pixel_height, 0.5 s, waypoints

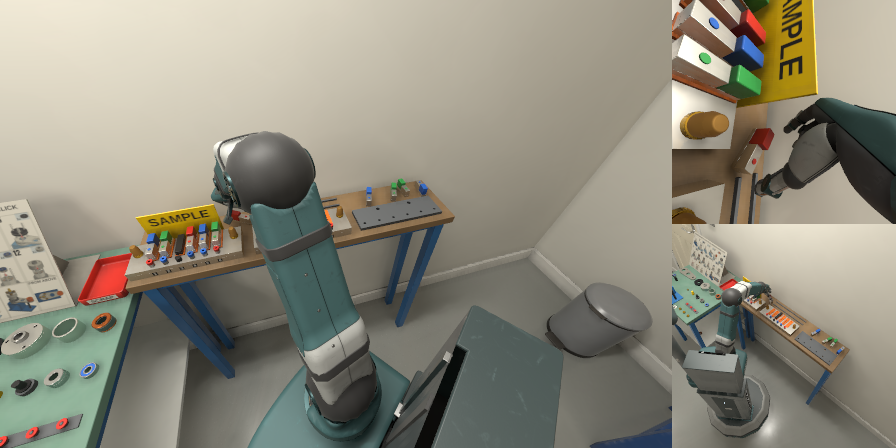R -316 535 632, 19 88 44, -92 0 40, 54, tips 15 -1 125, 15 94 126, 6 44 75. Base. Head -53 44. Camera 600, 0 69 72, 100 0 0

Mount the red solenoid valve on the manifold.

R239216026487496489499t500500500i500500500m499500499 B500500500
